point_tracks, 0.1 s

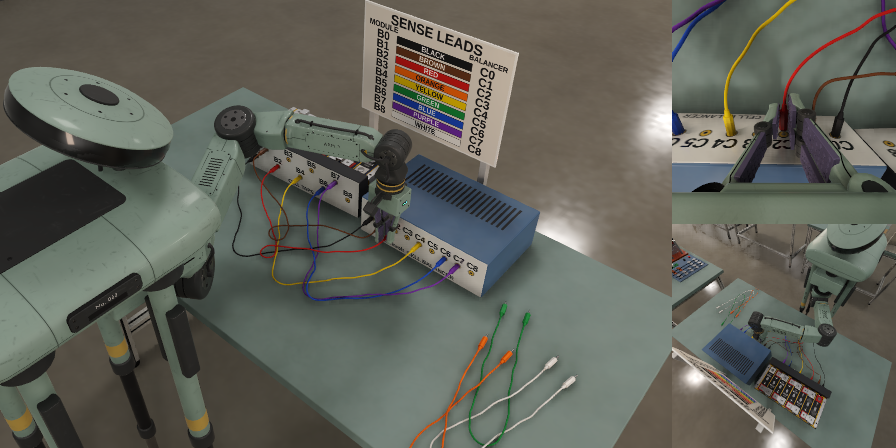R 121 26 1574, -1 75 66, -77 -43 48, 10. Base. Camera 1138, 0 -75 -67
0: (388.6, 194.7, 1.495)
1: (390.6, 236.6, 1.567)
2: (380.5, 231.0, 1.582)
base: (0.000, 0.000, 0.000)

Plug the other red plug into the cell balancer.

0: (391.7, 192.3, 1.501)
1: (392.1, 233.1, 1.576)
2: (385.3, 229.4, 1.586)
